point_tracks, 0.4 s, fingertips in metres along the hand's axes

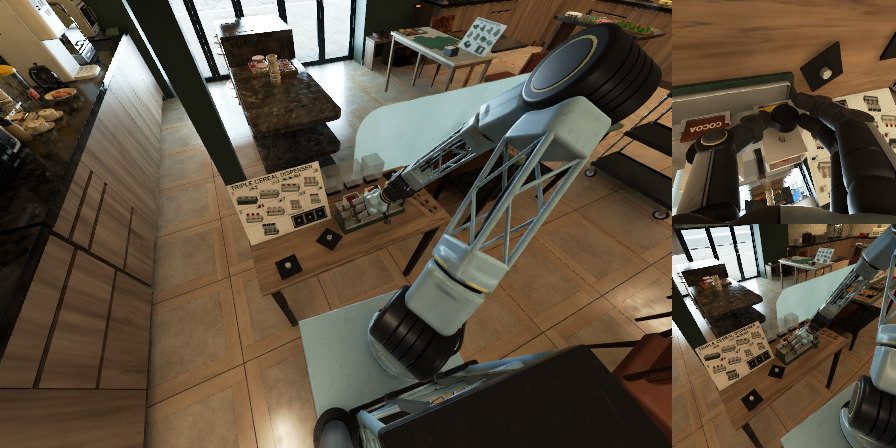R 115 -46 1010, -43 33 84, -86 12 -49, 33, tips 0 -28 176, 30 20 176, 0 28 179, -30 96 176. Base. Camera 937, 0 -60 -80
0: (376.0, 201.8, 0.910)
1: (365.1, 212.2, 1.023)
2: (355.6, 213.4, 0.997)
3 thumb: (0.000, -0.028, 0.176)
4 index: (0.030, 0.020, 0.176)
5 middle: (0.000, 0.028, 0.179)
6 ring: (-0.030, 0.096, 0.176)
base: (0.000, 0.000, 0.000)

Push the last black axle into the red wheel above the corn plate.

0: (375.7, 201.5, 0.911)
1: (363.6, 212.1, 1.021)
2: (356.8, 212.9, 1.002)
3 thumb: (0.000, -0.020, 0.174)
4 index: (0.030, 0.019, 0.176)
5 middle: (0.000, 0.017, 0.176)
6 ring: (-0.030, 0.095, 0.176)
